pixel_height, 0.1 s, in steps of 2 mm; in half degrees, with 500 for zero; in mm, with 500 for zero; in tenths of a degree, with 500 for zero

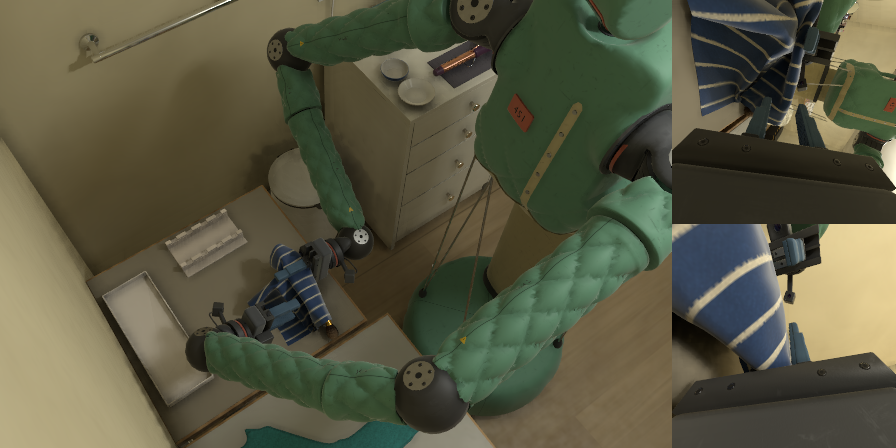R -119 1330 677, -82 -14 -55, 11 -99 8, 16. L -92 1322 596, 76 34 56, 29 -94 17, 35. Base. Camera 2224, 0 85 53, 100 0 0

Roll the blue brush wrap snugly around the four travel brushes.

R279278447500500500497 L294318452495490513502
